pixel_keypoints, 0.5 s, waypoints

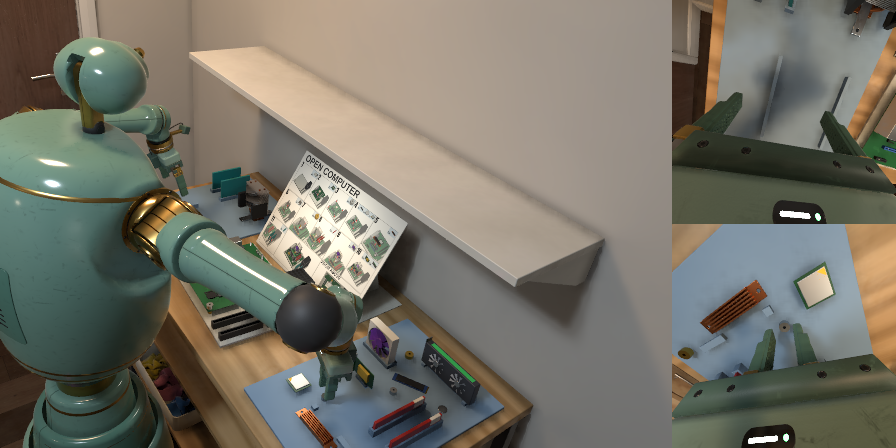R -18 335 1201, -12 84 53, -31 -53 79, 26. L -464 -119 1682, 9 75 66, 62 47 -62, 110. Base. Camera 964, 11 -84 -53

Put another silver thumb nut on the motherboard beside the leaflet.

R494689509492764510485739509 L327385500 B500500500
